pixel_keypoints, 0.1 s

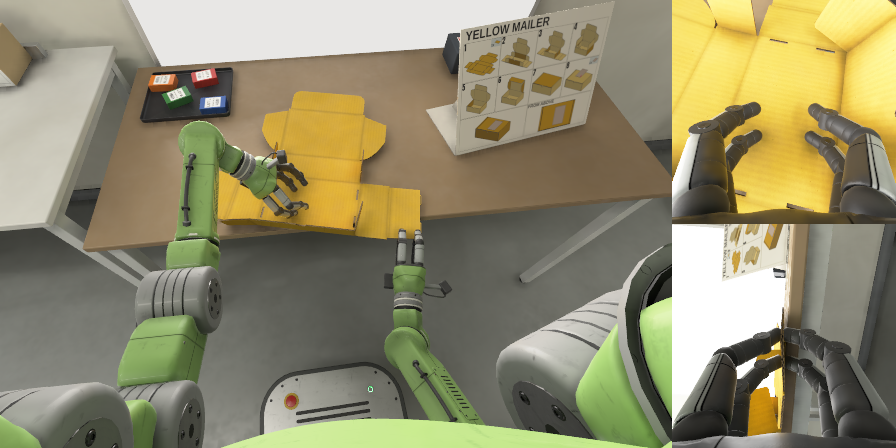R 174 27 775, 12 -86 50, 9 51 86, 0, tips 18 -7 144, 18 5 143, -18 5 143, -18 -7 144. L -93 -67 801, 64 34 69, 8 86 -50, 52, tips 19 34 146, 18 -34 147, -18 -34 147, -18 34 146. Base. Camera 1429, 0 -50 -87

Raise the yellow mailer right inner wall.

R570585492571509493571516492t500525484i500465473m500465472r500538470 L423432515463483510462444515t500500500i500500500m500491502r500496501 B500500500
